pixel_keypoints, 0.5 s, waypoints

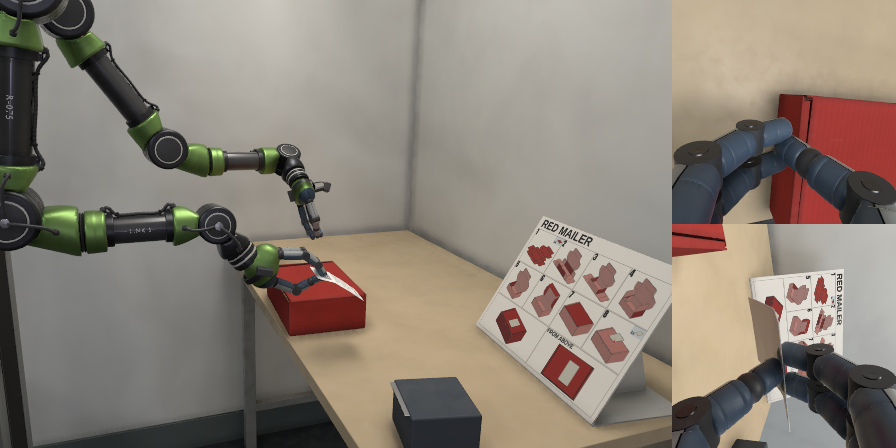R -37 101 1176, 94 15 29, 21 -96 -18, 0, tips 0 -8 144, 12 4 146, -12 4 146. L -55 25 1580, 30 95 1, 29 -8 -95, 0, tips 0 2 144, 12 -3 146, -12 -4 146. Base. Camera 553, 2 -97 -24

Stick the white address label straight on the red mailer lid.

R416541587467558587469542587t500512494i500486493m500486493 Lt500490495i500508496m500508496 B500500500
